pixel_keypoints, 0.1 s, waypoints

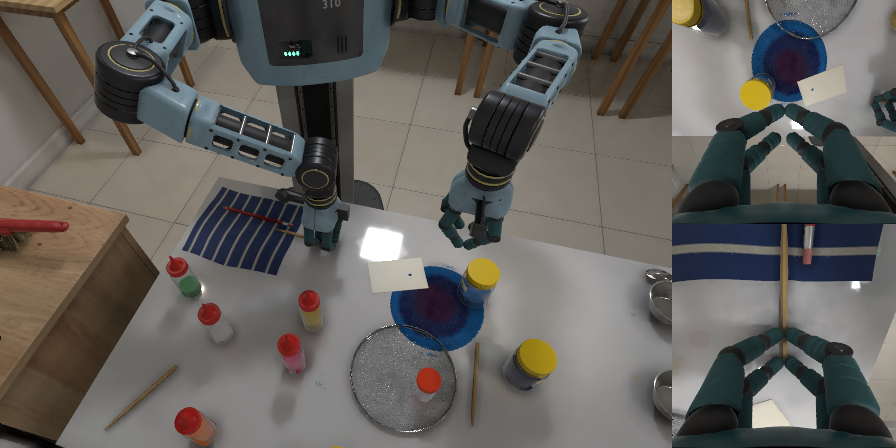R -23 32 872, 4 59 81, 31 -77 55, 0, tips 19 -8 131, 19 8 131, -19 8 131, -19 -8 131. L 207 14 672, 3 59 81, -96 -21 19, 0, tips 19 8 131, 19 -7 130, -19 -11 131, -19 11 131. Base. Camera 735, -4 -59 -80

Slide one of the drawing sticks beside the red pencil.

R479466503483526503486515503t500501500i500499500m500499500r500501500 L645437500619510501635514499t500500500i500501500m500500500r500500500
